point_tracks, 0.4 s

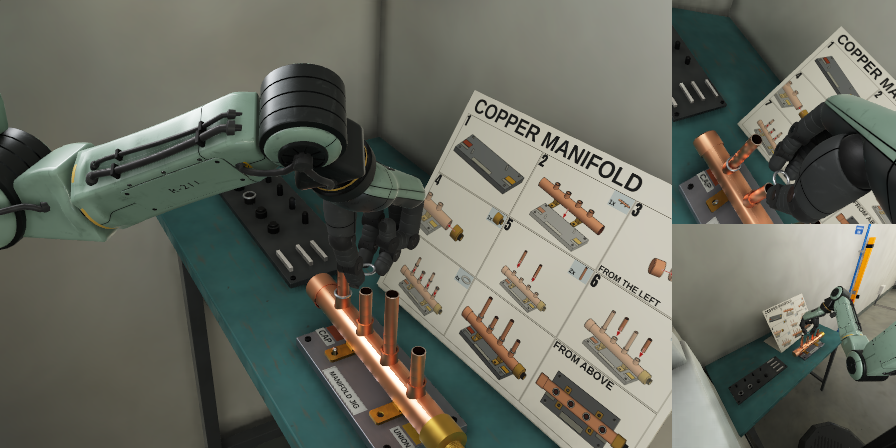R 31 46 816, 0 84 55, 61 -43 67, 15, tips 19 40 149, 31 73 150, 8 75 150, -13 50 73. Base. Camera 641, 0 -84 -54
0: (366.0, 169.4, 0.751)
1: (353.9, 271.3, 0.805)
2: (372.1, 256.7, 0.828)
3: (0.019, 0.040, 0.149)
4: (0.031, 0.073, 0.150)
5: (0.008, 0.075, 0.150)
6: (-0.013, 0.050, 0.073)
base: (0.000, 0.000, 0.000)

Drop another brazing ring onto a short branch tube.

0: (366.1, 186.7, 0.761)
1: (358.7, 283.4, 0.819)
2: (369.0, 274.9, 0.833)
3: (0.019, 0.044, 0.148)
4: (0.031, 0.071, 0.150)
5: (0.008, 0.074, 0.149)
